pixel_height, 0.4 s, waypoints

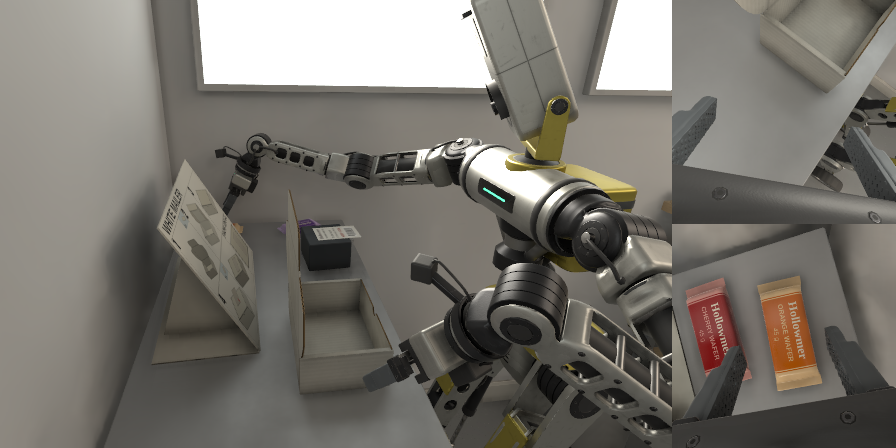R -303 466 1202, -48 87 -5, -12 -1 99, 69. L 105 384 458, -38 77 51, 80 0 59, 110. Base. Camera 551, 1 39 92, 100 -3 0

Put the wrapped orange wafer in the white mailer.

R226224028500501500500
